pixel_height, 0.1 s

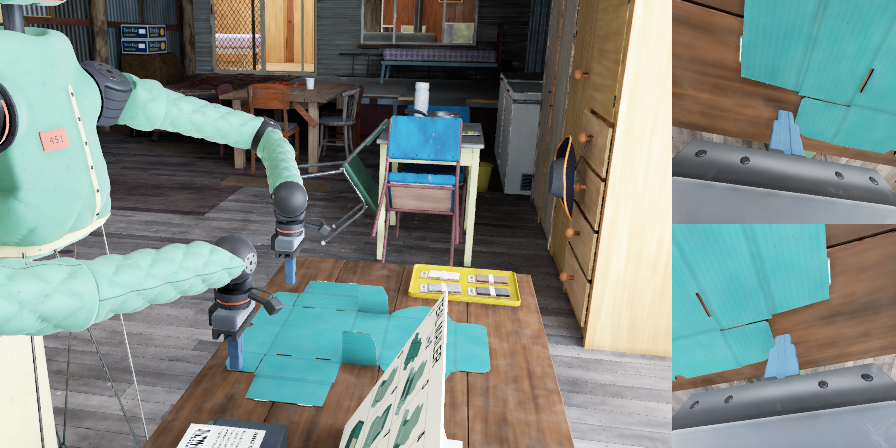R -182 614 1060, 0 100 0, -19 0 -98, 0. L -107 614 1470, 0 100 0, -18 0 -98, 0. Base. Camera 646, 0 30 95, 100 -1 0

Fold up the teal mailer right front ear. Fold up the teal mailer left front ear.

R235367017 L289284018500500500500 B500500500
